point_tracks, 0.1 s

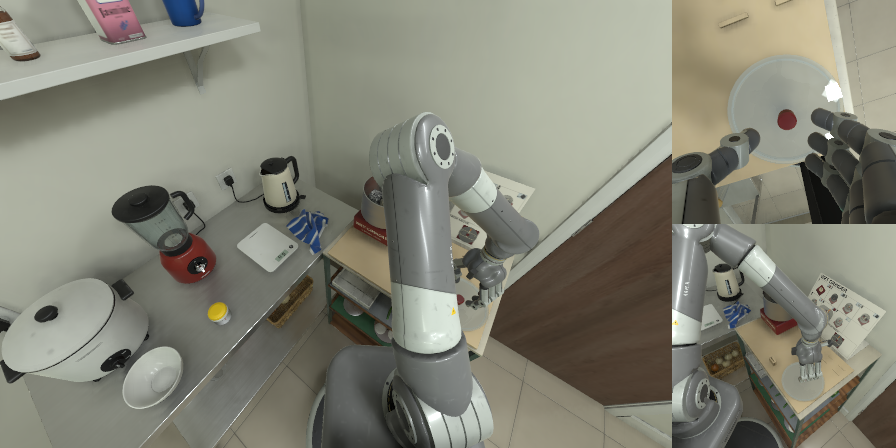R 425 207 787, 1 67 74, 52 63 -58, 55, tips 0 -40 175, 30 39 178, 0 38 178, -30 38 178. Base. Camera 1745, 0 -64 -76
0: (481.7, 266.8, 0.698)
1: (456.2, 277.8, 0.809)
2: (475.5, 295.9, 0.765)
3: (0.000, -0.040, 0.175)
4: (0.030, 0.039, 0.178)
5: (0.000, 0.038, 0.178)
6: (-0.030, 0.038, 0.178)
base: (0.000, 0.000, 0.000)

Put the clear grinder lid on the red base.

0: (482.4, 269.7, 0.699)
1: (457.1, 280.3, 0.810)
2: (476.6, 298.6, 0.765)
4: (0.030, 0.038, 0.178)
base: (0.000, 0.000, -0.001)
